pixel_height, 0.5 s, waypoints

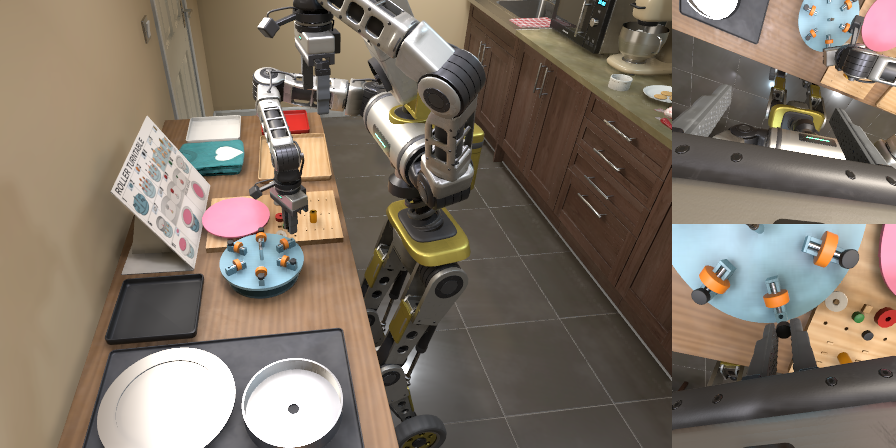R -120 808 1057, 0 100 1, -60 -1 80, 15. L -39 373 895, 0 100 0, -27 0 96, 110. Base. Camera 921, 0 60 80, 100 0 0

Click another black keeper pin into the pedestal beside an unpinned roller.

R290229102499500500485 L314093548
